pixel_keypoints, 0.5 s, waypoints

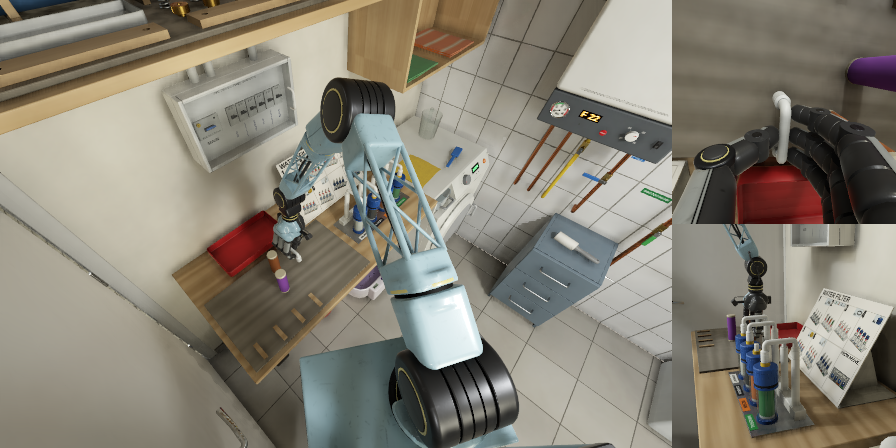R -180 97 1160, -9 70 71, -65 50 -57, 8, tips 0 -17 175, 30 15 178, 0 15 178, -30 14 178. Camera 1045, 0 -62 -78

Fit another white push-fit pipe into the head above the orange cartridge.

R454467411456502415453504421t500507497i500497499m500496499r500496498
